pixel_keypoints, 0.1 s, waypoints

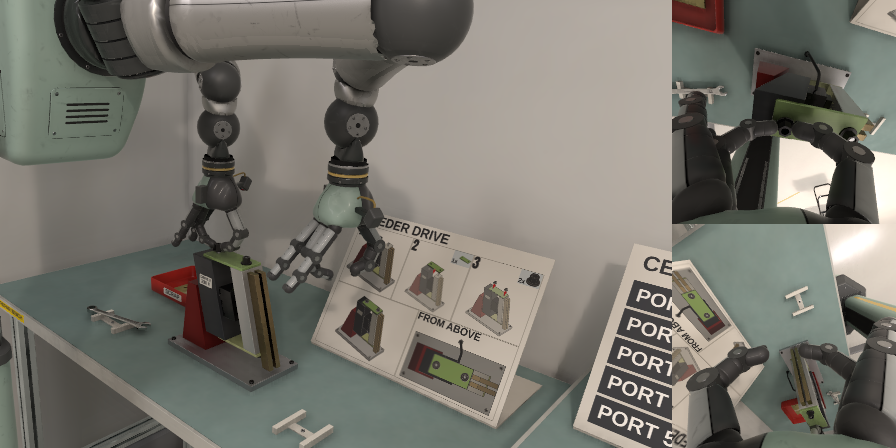R 8 80 928, -6 96 27, -86 9 -50, 30, tips 0 -25 129, 23 99 132, 0 23 131, -23 102 129. L -226 49 1173, -6 96 28, 85 19 -50, 14, tips 0 18 129, 23 -89 140, 0 -14 131, -23 -90 140. Base. Camera 598, 6 -96 -28

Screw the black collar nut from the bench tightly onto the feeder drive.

R509463500t500500500i500504496m500500500r500500500 L381446499383539499381534500t500492496i500505503m500512493r500500500 B500500500
